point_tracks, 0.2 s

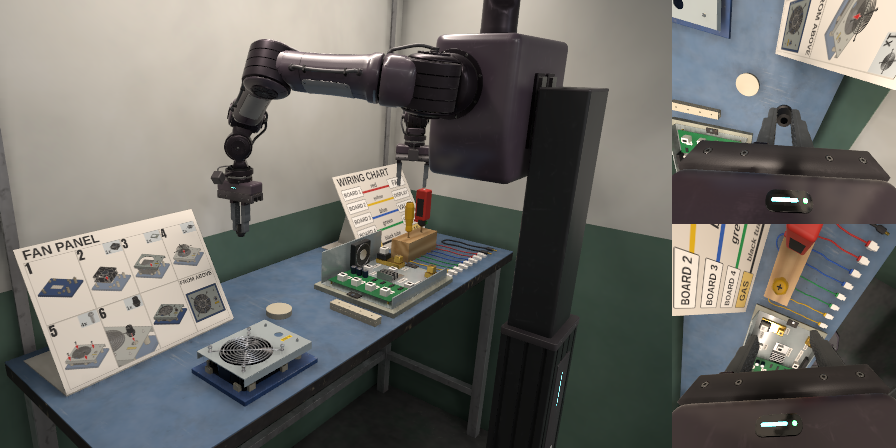R 243 -133 1648, -3 96 29, 98 9 -18, 70. L -244 7 1316, -3 96 29, -87 -17 47, 18. Base. Camera 622, 3 -96 -29
0: (413.5, 144.3, 1.613)
1: (396.6, 180.6, 1.656)
2: (424.8, 182.6, 1.640)
10: (238.6, 179.8, 1.281)
11: (234.2, 224.4, 1.325)
12: (245.8, 226.9, 1.307)
base: (0.000, 0.000, 0.000)

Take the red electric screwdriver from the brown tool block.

0: (418.5, 142.4, 1.658)
1: (402.3, 177.4, 1.708)
2: (429.2, 180.2, 1.678)
10: (238.6, 179.9, 1.281)
11: (235.6, 224.7, 1.323)
12: (244.4, 226.6, 1.309)
